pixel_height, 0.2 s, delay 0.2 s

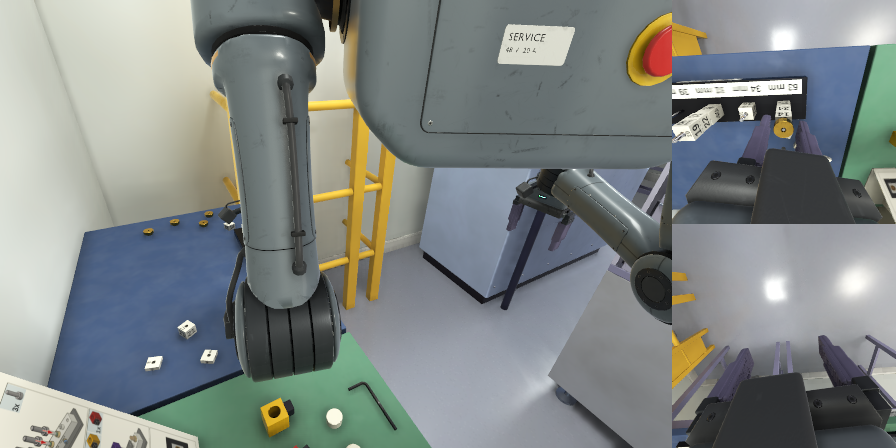R 492 403 675, 0 100 0, 56 0 -83, 94. L -119 433 584, 0 100 0, 25 0 -97, 38. Base. Camera 538, 2 50 87, 100 -3 0

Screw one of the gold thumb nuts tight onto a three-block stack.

L275259105500409500500
